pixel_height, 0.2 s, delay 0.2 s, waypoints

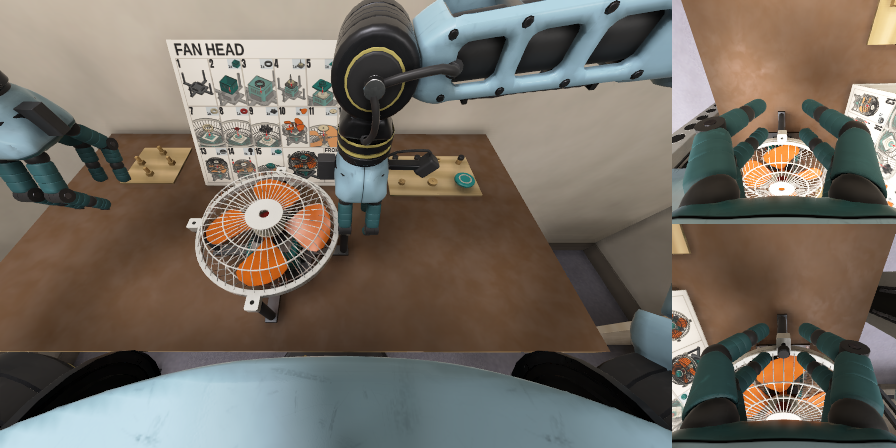R 32 303 209, 0 100 0, -1 0 -100, 30, tips 19 -23 131, 19 23 131, -19 23 131, -19 -23 131. L -349 248 223, 0 100 0, 3 0 100, 36, tips 19 26 131, 19 -26 131, -19 -26 131, -19 26 131. Base. Head 0 57. Camera 444, 0 84 54, 100 0 0

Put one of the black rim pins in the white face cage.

R355213147500500500477t500510500i500490500m500489500r500512500 L097186196500500500500i500500500m500500500r500500500 B500500500 E497499
